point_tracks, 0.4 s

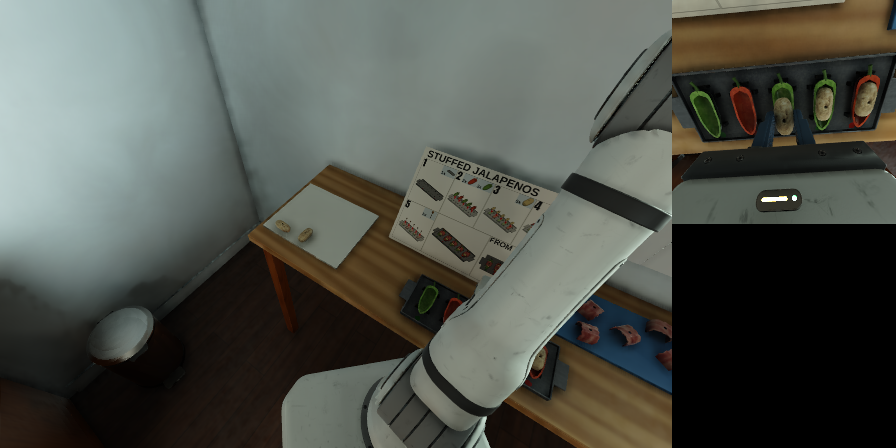R 361 227 708, 0 66 75, 82 42 -38, 26. Base. Head -9 48. Camera 1568, 0 -66 -75
0: (506.8, 293.4, 0.618)
1: (475.4, 312.4, 0.717)
2: (494.9, 322.8, 0.699)
base: (0.000, 0.000, 0.000)
head: (-0.160, 0.846)

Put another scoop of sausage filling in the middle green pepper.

0: (504.6, 295.7, 0.628)
1: (474.8, 314.6, 0.725)
2: (492.3, 324.0, 0.709)
